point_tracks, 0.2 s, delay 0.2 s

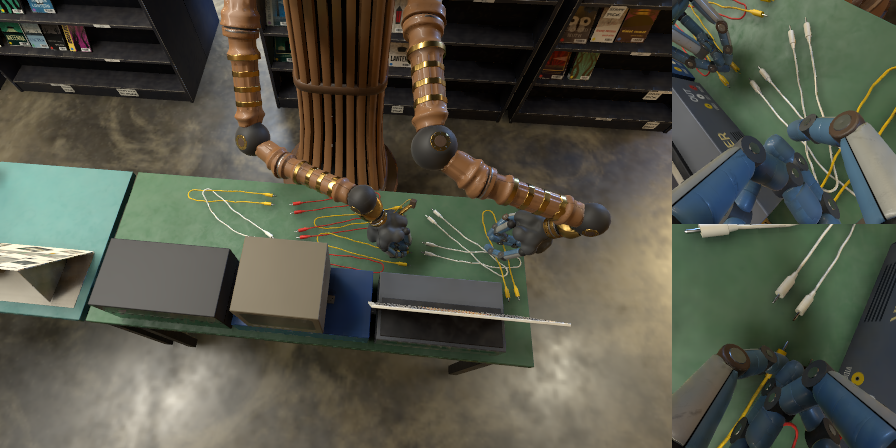R 221 81 1309, 52 53 67, -30 85 -44, 0, tips 0 -5 171, -25 0 113, -3 10 180, 11 3 159. L 463 48 1202, -53 21 82, 27 -88 40, 21, tips 0 19 176, -25 0 114, 0 -22 179, 12 0 157. Base. Camera 2061, -3 -41 -91
0: (386.8, 228.8, 1.229)
1: (403.8, 245.4, 1.313)
2: (402.3, 250.7, 1.305)
3: (0.000, -0.005, 0.171)
4: (-0.025, 0.000, 0.113)
5: (-0.003, 0.010, 0.180)
6: (0.011, 0.003, 0.159)
10: (527.4, 231.4, 1.103)
11: (491.0, 232.9, 1.210)
12: (489.4, 245.2, 1.193)
13: (0.000, 0.019, 0.176)
14: (-0.025, 0.000, 0.114)
15: (0.000, -0.022, 0.179)
16: (0.012, 0.000, 0.157)
base: (0.000, 0.000, 0.000)

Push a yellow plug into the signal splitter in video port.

0: (386.9, 228.1, 1.226)
1: (403.9, 244.7, 1.310)
2: (402.4, 250.1, 1.301)
3: (0.000, -0.006, 0.173)
4: (-0.026, 0.000, 0.113)
5: (-0.004, 0.008, 0.179)
6: (0.010, 0.000, 0.160)
14: (-0.025, 0.000, 0.113)
16: (0.014, 0.000, 0.155)
